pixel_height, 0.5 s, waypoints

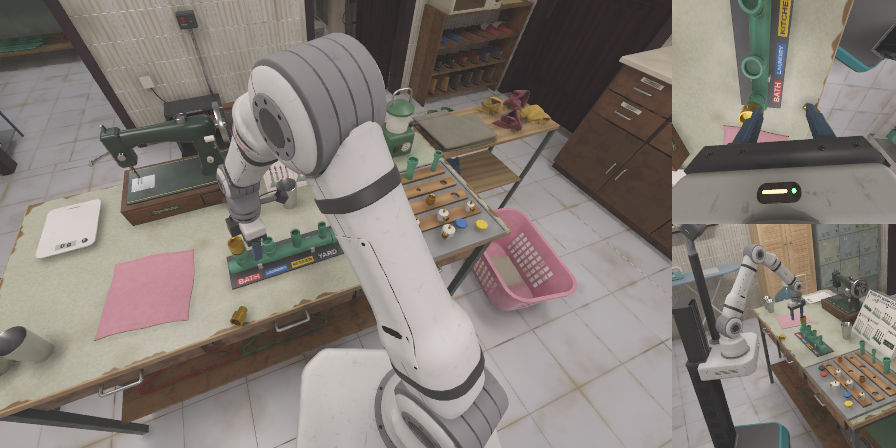R -215 624 421, -9 99 -6, 54 0 -84, 61. Camera 805, 0 78 62, 100 0 0

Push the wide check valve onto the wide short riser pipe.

R242268166540467454500
